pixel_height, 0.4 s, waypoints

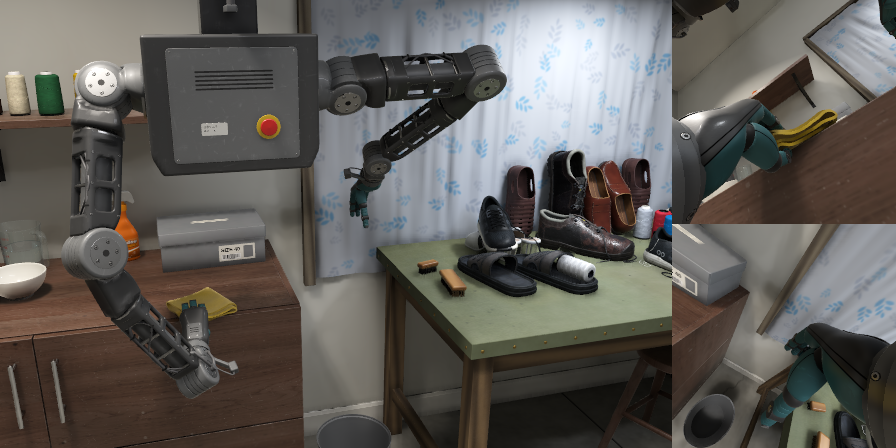R 66 520 1693, 0 100 0, -25 1 97, 96, tips 15 -13 123, 21 106 124, 4 106 125, -12 107 122. L -347 688 1388, -24 34 91, 9 94 -33, 7, tips 16 -41 121, 21 -63 125, 4 -64 125, -12 -63 122. Base. Camera 749, 0 30 95, 100 1 0

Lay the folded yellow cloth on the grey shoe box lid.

R359217230t500500500i500500500m500500500r500500500 L198318064499500500493t503476487i499523491m500514495r500507498 B500500500
